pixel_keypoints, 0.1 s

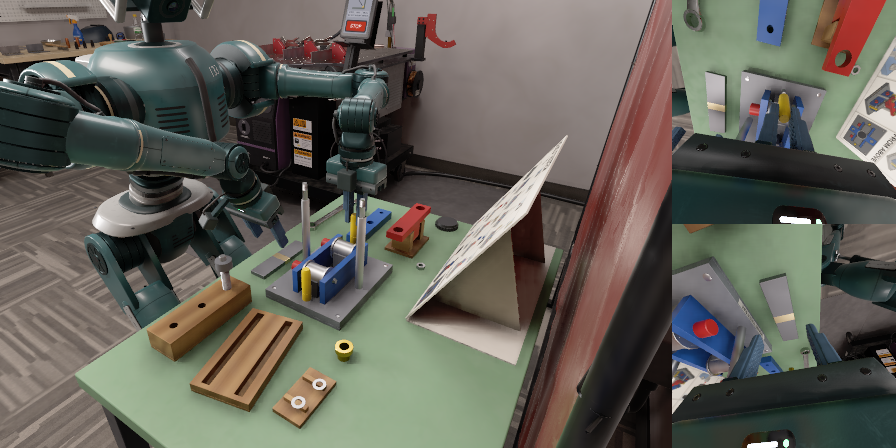R -137 24 865, 23 63 74, -82 -28 49, 60. L 38 -13 858, 0 87 49, 84 27 -47, 15. Base. Camera 522, 1 -87 -49

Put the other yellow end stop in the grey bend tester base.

R411457500 L519407501522491505513487497 B500500500
